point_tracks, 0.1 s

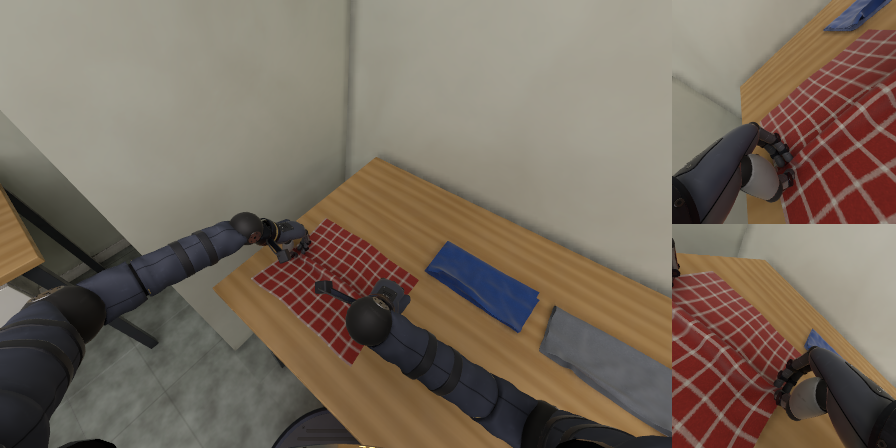R 99 197 641, 2 62 78, 54 -67 52, 0, tips 16 41 123, 24 55 125, 6 55 124, -10 43 56, -22 42 51. L -109 81 791, 2 63 78, -69 57 -44, 9, tips 16 -36 122, 23 -59 124, 6 -60 123, -10 -41 57, -22 -42 51. Base. Head 0 50. Camera 671, 0 -64 -77
0: (383.2, 284.2, 0.548)
1: (375.2, 310.8, 0.636)
2: (379.1, 303.8, 0.647)
3: (0.016, 0.041, 0.123)
4: (0.024, 0.055, 0.125)
5: (0.006, 0.055, 0.124)
6: (-0.010, 0.043, 0.056)
7: (-0.022, 0.042, 0.051)
10: (291.0, 225.1, 0.697)
11: (293.3, 254.1, 0.784)
12: (300.8, 248.0, 0.797)
13: (0.016, -0.036, 0.122)
14: (0.023, -0.059, 0.124)
15: (0.006, -0.060, 0.123)
16: (-0.010, -0.041, 0.057)
17: (-0.022, -0.042, 0.051)
base: (0.000, 0.000, 0.000)
head: (0.000, 0.872)

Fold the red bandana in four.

0: (383.2, 284.1, 0.548)
1: (375.2, 310.7, 0.637)
2: (379.1, 303.7, 0.647)
3: (0.017, 0.049, 0.120)
4: (0.022, 0.052, 0.123)
5: (0.005, 0.052, 0.123)
7: (-0.021, 0.041, 0.051)
10: (291.5, 224.7, 0.700)
11: (294.8, 252.8, 0.788)
12: (300.2, 248.4, 0.798)
13: (0.016, -0.041, 0.121)
14: (0.023, -0.056, 0.124)
15: (0.006, -0.057, 0.123)
16: (-0.010, -0.043, 0.056)
17: (-0.021, -0.041, 0.052)
head: (0.000, 0.875)
